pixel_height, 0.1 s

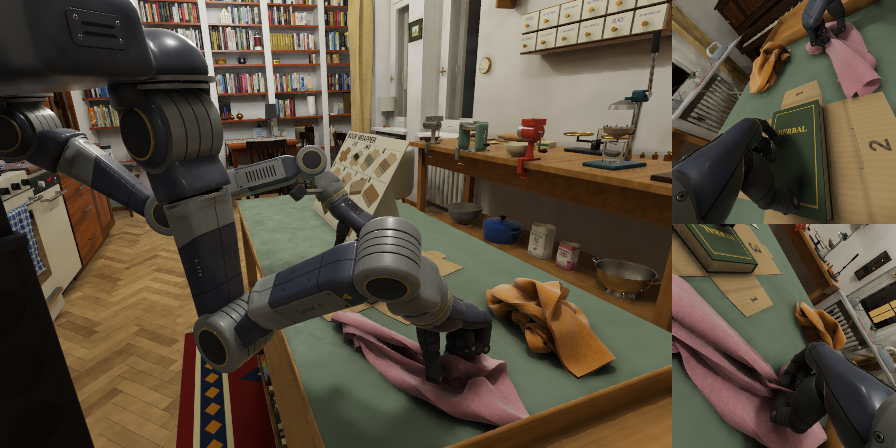R 145 358 421, 15 98 -9, 68 -3 73, 3, tips 17 27 105, 21 43 104, 6 45 63, -10 42 56, -22 41 51. L 36 334 734, 0 100 0, -89 0 46, 36, tips 16 -12 113, 15 -83 115, 7 -44 74, -10 -40 66, -21 -39 59. Base. Camera 368, -1 32 95, 100 4 0

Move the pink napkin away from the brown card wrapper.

R461376009500500500498t499501500i500499499m500499500r500501499l500500500 L357264028500500501499t500501500i500501500m500500500r500500501l500500500 B500500500
